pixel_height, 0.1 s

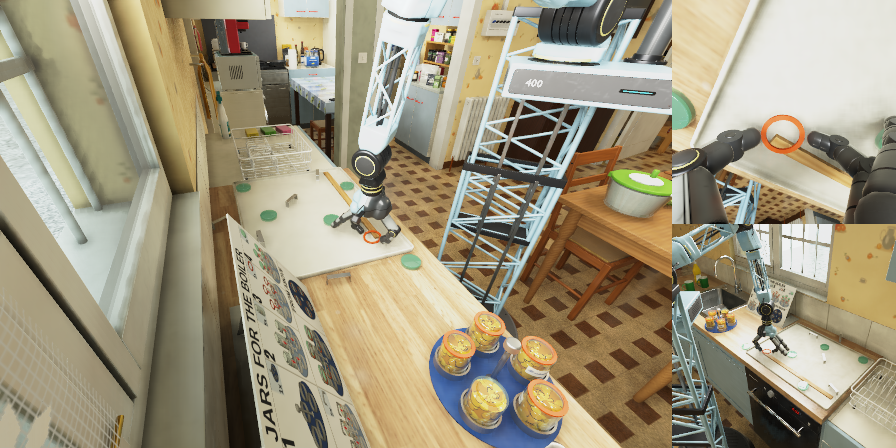R 125 571 757, 10 99 13, -81 1 59, 58, tips 0 -41 164, 30 125 157, 0 40 167, -30 122 160. Camera 589, 1 57 82, 100 -2 0

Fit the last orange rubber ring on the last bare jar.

R371236012500500500497t500502499i500500500m500497498r500503497
